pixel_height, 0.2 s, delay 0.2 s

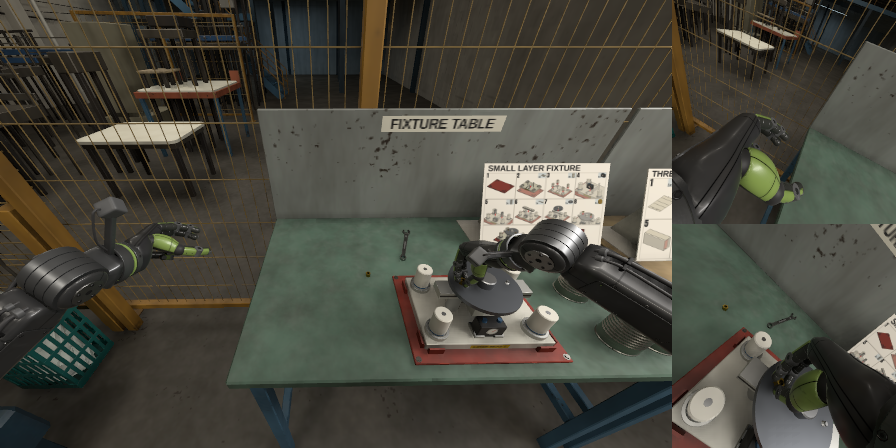R 301 443 380, 1 100 0, -15 0 99, 2, tips 15 38 124, 25 54 126, 5 56 125, -10 40 58, -21 40 53. L -304 350 407, 61 57 55, 67 -1 -74, 63, tips 15 -8 124, 24 -86 126, 6 -86 125, -10 -40 66, -21 -39 59. Base. Camera 583, 0 60 80, 100 0 0

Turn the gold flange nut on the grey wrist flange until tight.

R462278141501563500498t502515494i496490497m500493497r500501499l500501499 L197241233500500500501t500500500i500500500m500501500r500500500l500500500 B500500500
